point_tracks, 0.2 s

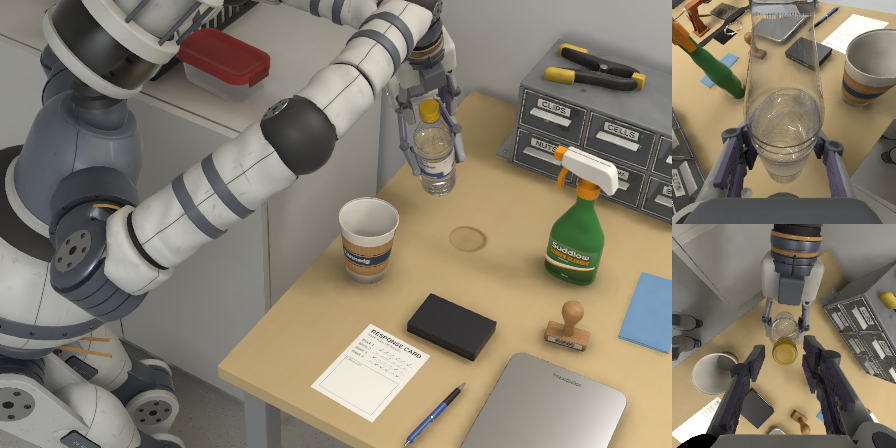R 135 -174 1587, 15 47 87, 92 -38 5, 48. L 158 -103 1705, 30 95 1, -95 30 0, 58. Camera 1186, 2 -74 -67
0: (420.7, 54.8, 1.482)
1: (405.8, 113.2, 1.585)
2: (448.5, 95.5, 1.588)
10: (412.4, 85.0, 1.704)
11: (412.0, 165.3, 1.705)
12: (459.2, 150.2, 1.705)

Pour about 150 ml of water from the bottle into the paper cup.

0: (420.4, 54.8, 1.482)
1: (414.3, 109.4, 1.586)
2: (439.4, 99.0, 1.588)
10: (412.2, 84.5, 1.703)
11: (414.8, 163.9, 1.704)
12: (456.0, 150.7, 1.705)
